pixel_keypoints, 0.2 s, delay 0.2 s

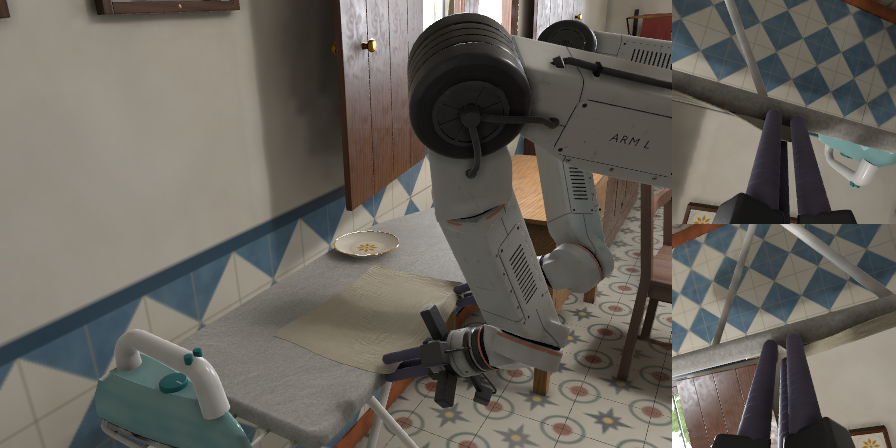R 252 145 1123, -69 32 65, -27 72 -64, 15. L 93 232 910, -69 32 65, -27 72 -64, 15. Camera 1411, -7 -94 -34

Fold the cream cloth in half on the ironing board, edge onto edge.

R679578498627594495624609500 L618687497556715502558699492
